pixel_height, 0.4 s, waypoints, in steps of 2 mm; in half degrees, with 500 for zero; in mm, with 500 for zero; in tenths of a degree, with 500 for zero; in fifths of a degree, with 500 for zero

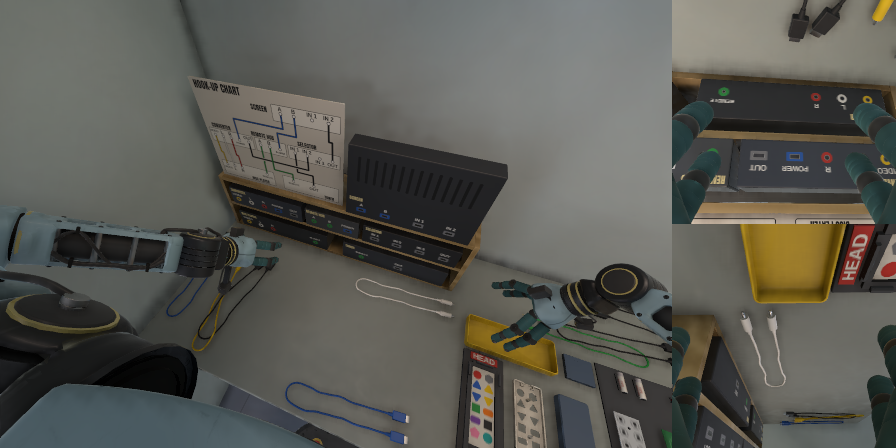R 375 597 254, -47 87 18, -36 0 -93, 112, tips 19 -66 131, 19 66 131, -19 66 131, -19 -66 131. L -198 557 408, 18 76 62, -96 0 28, 86, tips 19 50 131, 19 -51 131, -19 -51 131, -19 50 131. Base. Head 26 49. Camera 1520, 0 75 66, 100 0 0

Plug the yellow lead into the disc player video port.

R502313461500500500500i500500500r500500500 L239252458500500500465t500480500i500518500m500518500r500482500 B500500500 E500500
